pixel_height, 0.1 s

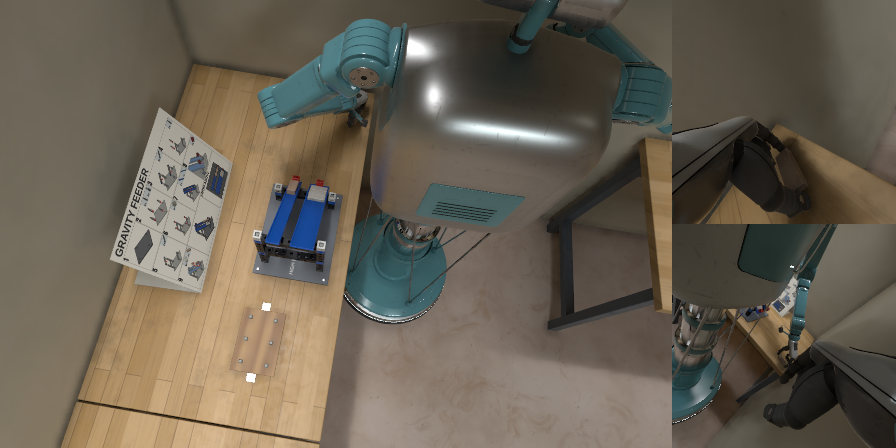R 505 969 798, 0 100 0, -100 0 0, 21, tips 15 22 125, 15 73 125, 6 43 74. L 129 1267 876, 0 100 1, -48 1 -88, 45, tips 15 -7 124, 15 -88 126, 6 -44 74. Base. Camera 1282, 4 93 36, 100 -5 0

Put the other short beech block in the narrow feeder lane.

R505078313500500500501t500500500i500500500m500500500 L355114015500500500493t500496500i500504500m500500501 B500500500
